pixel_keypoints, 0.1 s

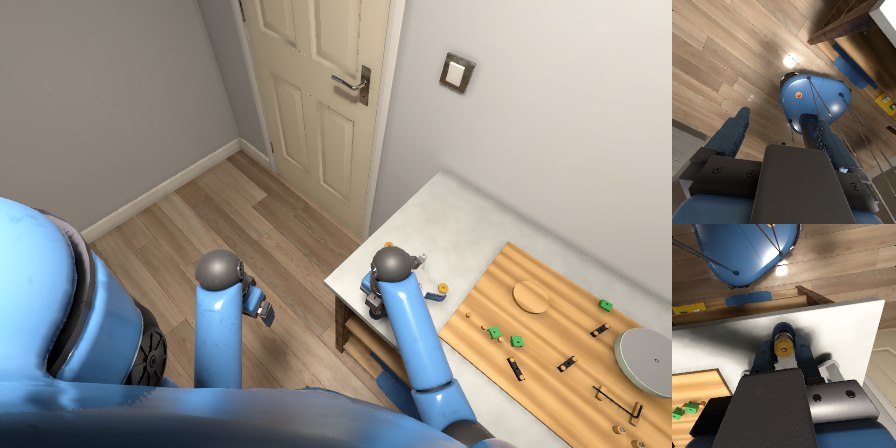R 106 204 799, 0 56 83, -75 -55 37, 32. L -201 204 737, 0 56 83, 95 26 -17, 94. Base. Camera 836, 0 -56 -83

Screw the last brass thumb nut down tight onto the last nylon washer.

R547592499544624507538616492 L399601500 B500500500
